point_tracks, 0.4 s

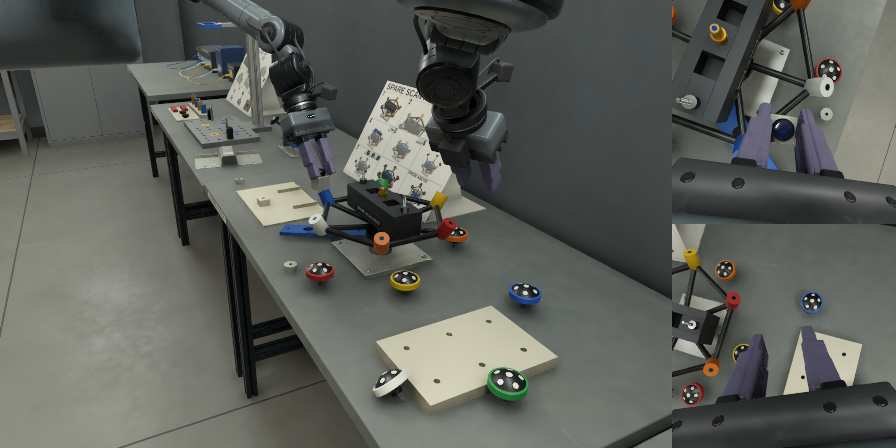R 213 -69 766, 38 55 74, 76 27 -59, 36. L -29 -108 1043, 31 95 -1, -80 25 -54, 27. Base. Camera 531, 0 -90 -43
0: (461.8, 120.1, 0.677)
1: (460.3, 172.5, 0.783)
2: (495.0, 180.7, 0.750)
10: (302.6, 113.7, 1.044)
11: (311.0, 172.0, 1.031)
12: (329.8, 167.5, 1.056)
base: (0.000, 0.000, 0.000)

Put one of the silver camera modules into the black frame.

0: (462.0, 120.0, 0.677)
1: (460.4, 172.4, 0.783)
2: (495.1, 180.5, 0.750)
10: (347.5, 110.5, 1.012)
11: (359.0, 169.8, 1.002)
12: (367.6, 168.1, 1.012)
